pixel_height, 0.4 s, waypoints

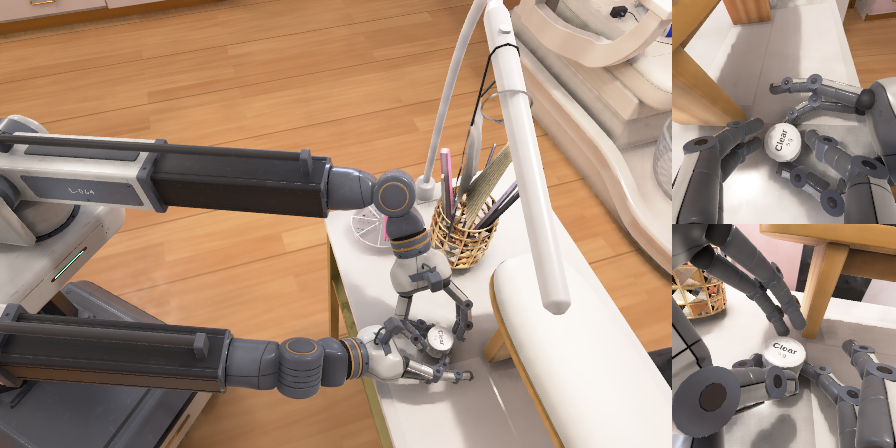R 168 746 307, 89 35 29, 36 -17 -92, 59, tips 0 -29 145, 12 71 147, -12 22 147. L 168 721 310, 32 70 -64, -94 17 -29, 45, tips 0 32 145, 12 -30 146, -12 -31 147. Camera 766, 0 80 59, 100 0 0

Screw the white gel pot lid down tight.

R436342020500500500485t500510497i500500500m500485495 L441330065497492507499t500499500i500499500m500500500
